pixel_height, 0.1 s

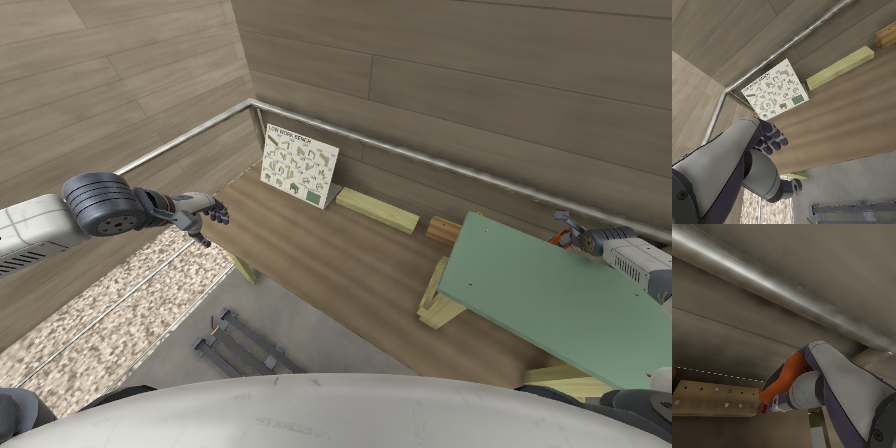R 732 640 407, -1 99 14, 77 -8 63, 38, tips 13 18 128, 20 72 129, -2 70 134, -10 43 56, -22 42 51. L -289 432 318, 0 100 0, -26 0 -97, 54, tips 15 -13 125, 21 -81 126, 4 -82 125, -13 -81 122, -27 -84 109. Base. Head 0 52. Camera 845, 0 79 62, 100 0 0

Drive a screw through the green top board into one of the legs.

R555243211500500500485t500518499i500491499m502489498r500500500l500500500 L213230412500500500499t501500500i501501500r500500500l500500500 B500500500 E499500
